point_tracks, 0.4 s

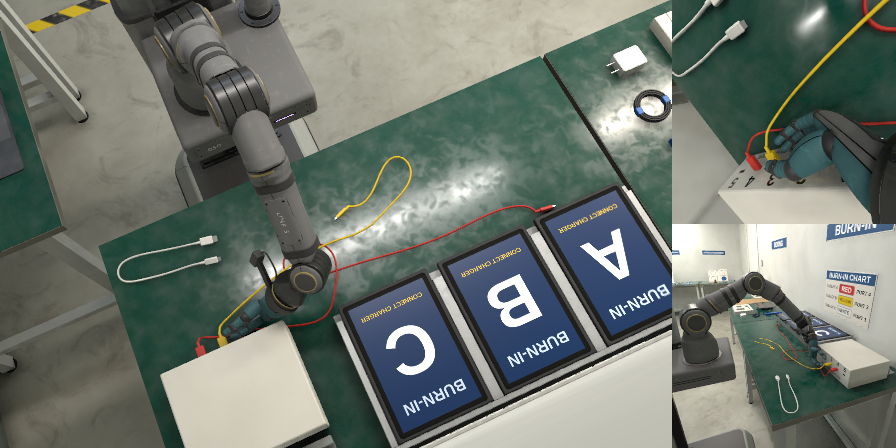R -195 201 1269, -82 58 -5, 9 22 97, 22, tips 13 22 105, 20 57 105, 6 57 105. Base. Camera 2081, -7 -33 -94
0: (283.1, 293.8, 1.275)
1: (227.3, 330.7, 1.248)
2: (232.7, 332.1, 1.289)
3: (0.013, 0.022, 0.105)
4: (0.020, 0.057, 0.105)
5: (0.006, 0.057, 0.105)
base: (0.000, 0.000, 0.000)

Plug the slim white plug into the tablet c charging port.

0: (280.9, 272.6, 1.232)
1: (223.0, 310.3, 1.205)
2: (228.8, 312.4, 1.246)
3: (0.014, 0.022, 0.105)
